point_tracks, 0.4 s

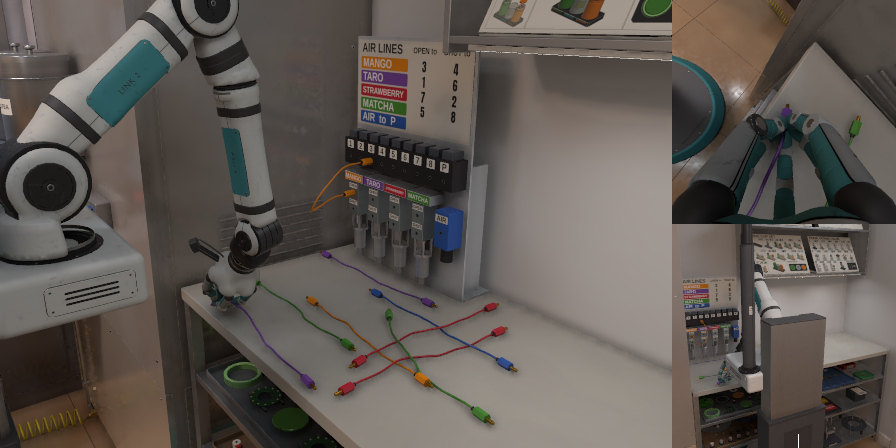R -248 158 1292, -42 56 71, 87 5 48, 6, tips 0 -6 146, 11 -1 147, 8 12 149, -7 11 149, -10 -2 148. Base. Camera 594, 0 -95 -32
0: (236.4, 268.7, 1.206)
1: (213.2, 297.1, 1.285)
2: (225.0, 297.0, 1.298)
3: (0.000, -0.006, 0.146)
4: (0.011, -0.001, 0.147)
5: (0.008, 0.012, 0.149)
6: (-0.007, 0.011, 0.149)
7: (-0.010, -0.002, 0.148)
base: (0.000, 0.000, 0.000)

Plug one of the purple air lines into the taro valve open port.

0: (236.6, 268.1, 1.205)
1: (215.1, 296.8, 1.286)
2: (224.2, 296.7, 1.295)
3: (0.000, -0.008, 0.147)
4: (0.003, -0.002, 0.144)
5: (0.004, 0.006, 0.146)
6: (-0.001, 0.001, 0.144)
7: (0.000, 0.002, 0.143)
